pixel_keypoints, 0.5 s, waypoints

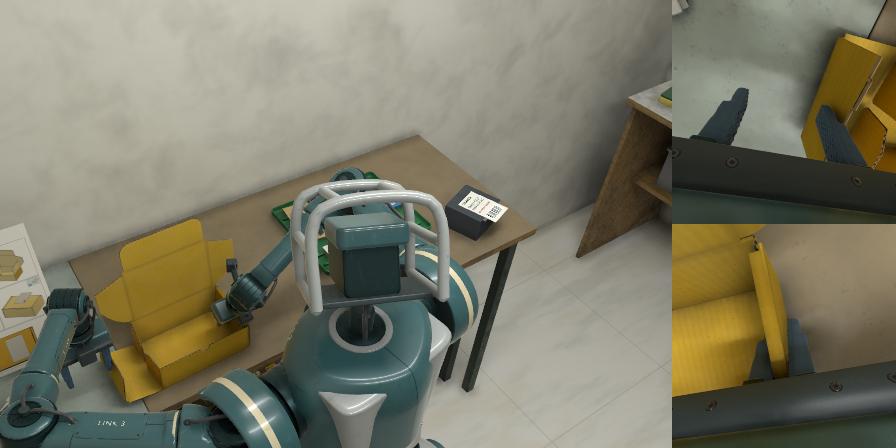R -251 215 1630, -33 36 87, 81 -36 46, 9. L -509 307 1431, -5 75 66, 81 -36 47, 70. Base. Camera 1274, 5 -75 -66

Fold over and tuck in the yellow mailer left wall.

R404621504389640506397634504 L269625505301669505256698504 B499500500
